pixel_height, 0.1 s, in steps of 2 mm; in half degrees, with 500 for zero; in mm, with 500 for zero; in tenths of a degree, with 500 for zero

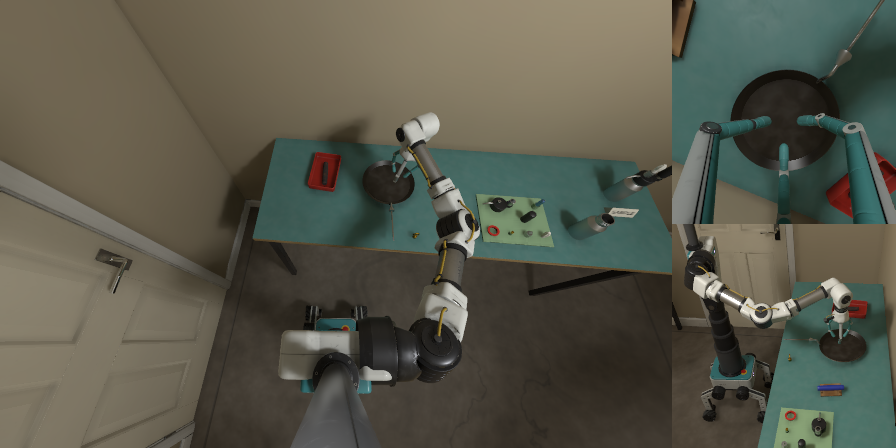R 276 953 663, -9 100 0, -100 -9 0, 46, tips 0 -29 200, 26 15 200, -26 15 200. Base. Camera 1904, 0 91 41, 100 0 0

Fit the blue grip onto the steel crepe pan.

R397174475500500500499t500500500i501500500m500500500 B485452500
